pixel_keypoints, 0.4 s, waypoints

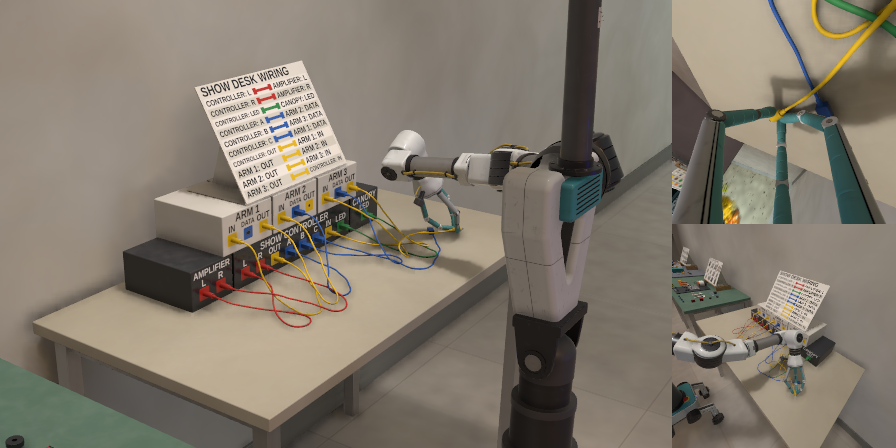R 322 12 2611, 47 72 50, -56 -19 80, 7, tips 0 -19 197, -2 0 197, -8 0 200. Base. Camera 940, 1 -94 -35

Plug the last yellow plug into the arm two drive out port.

R596440490619490489607485494t500518495i480487489m532487484
